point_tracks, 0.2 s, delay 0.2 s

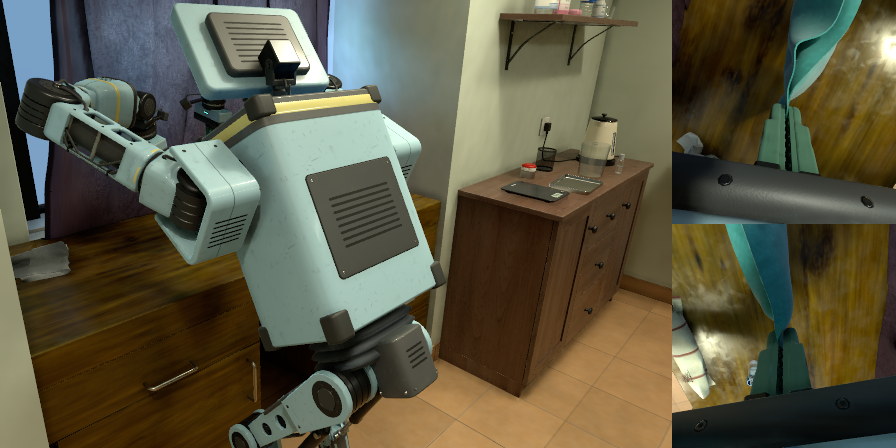R -371 -229 1550, -17 88 45, -77 -40 50, 2. L -497 -140 1425, -4 73 68, 82 41 -40, 2. Base. Camera 1399, 4 -93 -36
0: (212.2, 106.1, 1.495)
1: (212.2, 147.0, 1.544)
2: (207.4, 144.5, 1.555)
10: (143.2, 134.1, 1.344)
11: (155.3, 173.0, 1.421)
12: (149.8, 170.0, 1.430)
base: (0.000, 0.000, 0.000)

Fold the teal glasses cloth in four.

0: (216.5, 99.6, 1.499)
1: (216.1, 140.4, 1.548)
2: (211.3, 138.3, 1.557)
10: (153.8, 146.4, 1.355)
11: (169.7, 178.1, 1.450)
12: (163.9, 175.6, 1.455)
